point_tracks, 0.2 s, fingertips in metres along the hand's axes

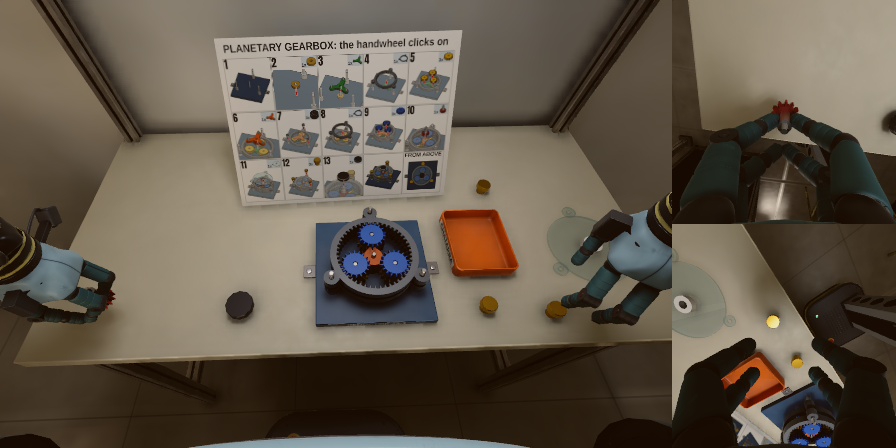R 337 81 433, 0 57 82, -53 70 -48, 57, tips 18 -37 131, 19 37 131, -19 36 131, -19 -36 131. L -359 117 475, 0 56 83, 98 -15 11, 9, tips 19 13 130, 19 -12 131, -19 -8 129, -19 4 129. Base. Head -1 56. Camera 539, 0 -57 -83
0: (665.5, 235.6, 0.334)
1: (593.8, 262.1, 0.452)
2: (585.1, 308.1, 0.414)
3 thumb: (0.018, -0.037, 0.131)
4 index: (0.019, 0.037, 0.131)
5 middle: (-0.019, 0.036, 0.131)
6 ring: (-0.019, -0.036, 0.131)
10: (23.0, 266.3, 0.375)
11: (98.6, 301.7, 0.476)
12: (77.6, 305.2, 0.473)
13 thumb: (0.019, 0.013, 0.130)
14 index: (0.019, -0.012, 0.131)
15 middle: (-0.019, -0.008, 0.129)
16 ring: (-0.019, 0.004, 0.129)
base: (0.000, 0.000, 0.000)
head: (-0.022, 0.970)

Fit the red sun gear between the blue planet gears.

0: (665.4, 235.3, 0.335)
1: (593.7, 261.9, 0.452)
2: (585.0, 307.7, 0.415)
4 index: (0.019, 0.036, 0.131)
6 ring: (-0.019, -0.035, 0.131)
10: (82.9, 246.9, 0.367)
11: (143.8, 289.0, 0.466)
12: (129.8, 289.0, 0.466)
13 thumb: (0.019, 0.005, 0.127)
14 index: (0.019, 0.001, 0.125)
15 middle: (-0.019, -0.002, 0.126)
16 ring: (-0.019, -0.003, 0.125)
